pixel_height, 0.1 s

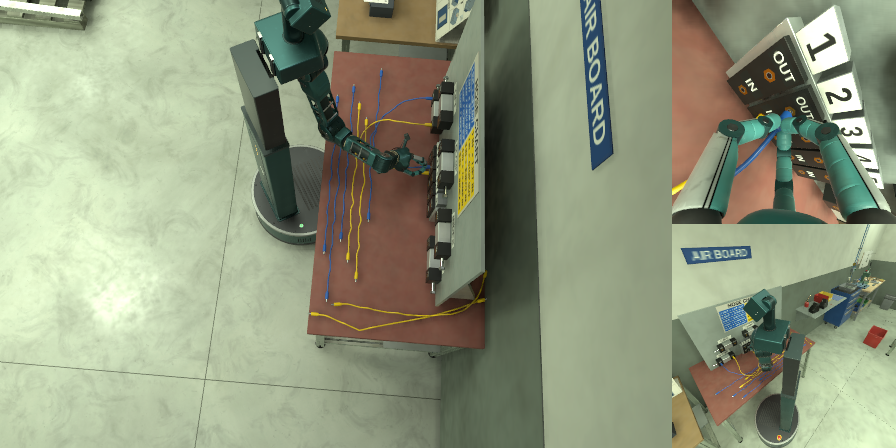R 414 2009 891, 87 49 -4, 21 -44 -87, 4, tips 0 -13 152, 4 2 149, -11 6 152. Base. Camera 2122, 3 95 30, 100 -3 0

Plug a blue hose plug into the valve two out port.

R424165114500500500496t500506497i499499500m507496496
